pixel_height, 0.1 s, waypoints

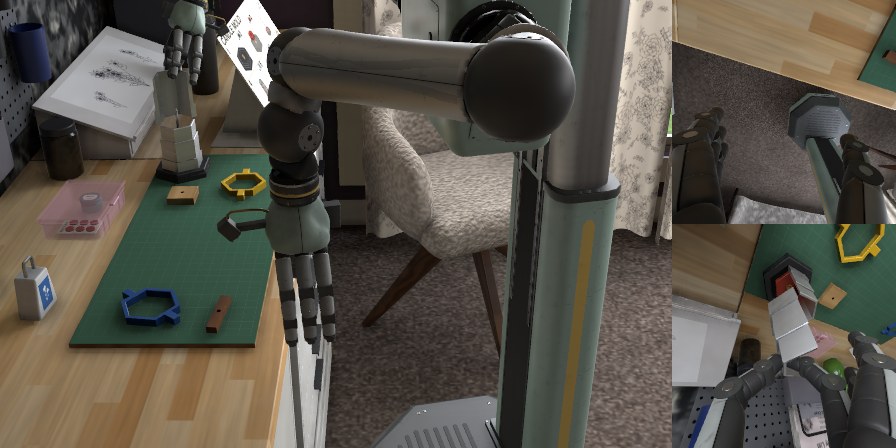R -375 611 1797, -36 87 -33, 50 -11 -86, 0, tips 0 -9 144, 23 78 145, 0 6 146, -23 79 145. L -65 626 932, 0 100 0, -17 0 99, 126, tips 0 76 145, 23 -74 147, 0 -74 147, -23 -74 147. Base. Camera 841, -2 49 87, 100 3 0

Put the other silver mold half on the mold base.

R170072222505499501500t500519490i500500500m500471483r500500500 L301298215500500500500 B500500501
